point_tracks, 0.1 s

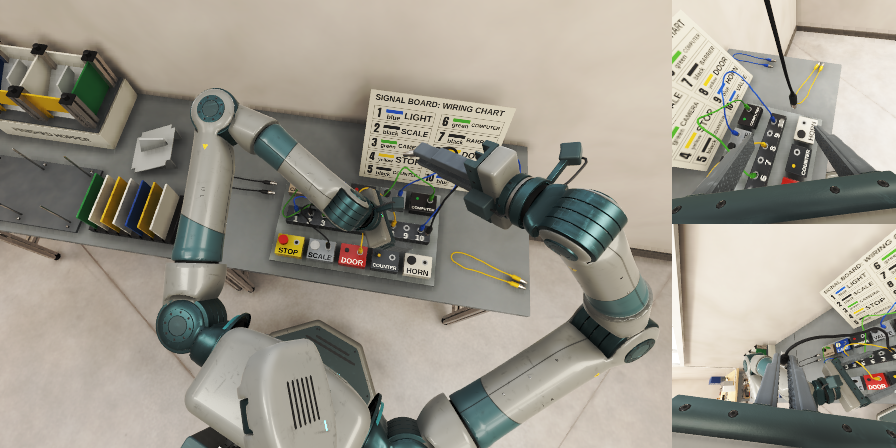R 149 -114 627, -54 -45 71, 45 56 70, 12. L 165 9 960, 56 15 82, 25 91 -33, 100. Base. Camera 1157, 0 -35 -94
0: (483.3, 181.2, 0.542)
1: (421.4, 147.9, 0.616)
2: (427.0, 161.1, 0.639)
10: (377.6, 219.1, 0.862)
11: (406.5, 248.4, 0.940)
12: (392.3, 205.6, 0.980)
base: (0.000, 0.000, 0.000)

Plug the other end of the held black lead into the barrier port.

0: (483.1, 181.0, 0.542)
1: (421.9, 150.6, 0.620)
2: (425.4, 158.6, 0.634)
10: (377.6, 219.2, 0.862)
11: (406.5, 248.6, 0.940)
12: (392.3, 205.6, 0.980)
